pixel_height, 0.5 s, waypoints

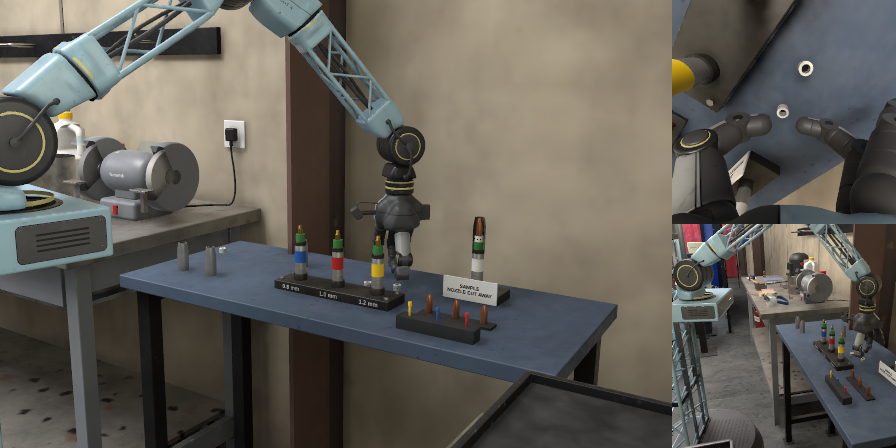R 133 415 1461, 0 100 0, -9 0 100, 28, tips 0 -27 158, 30 123 159, 0 24 160, -30 125 157. Camera 449, 0 20 98, 100 0 0

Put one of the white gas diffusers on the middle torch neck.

R396286007500500499492t500504500i500502498m500496499r500501500
